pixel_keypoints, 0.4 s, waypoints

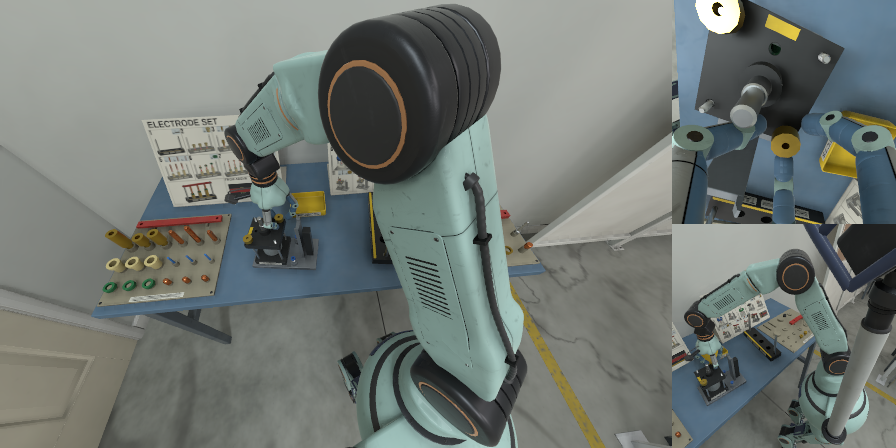R -164 -16 640, 0 59 81, 17 -80 58, 35, tips 0 -26 147, 22 13 147, -23 13 146. Base. Head -24 54. Camera 1520, 0 -58 -81

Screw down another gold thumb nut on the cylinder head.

R433445501449501504437480498t500500500i501500500m499501500 B500500500
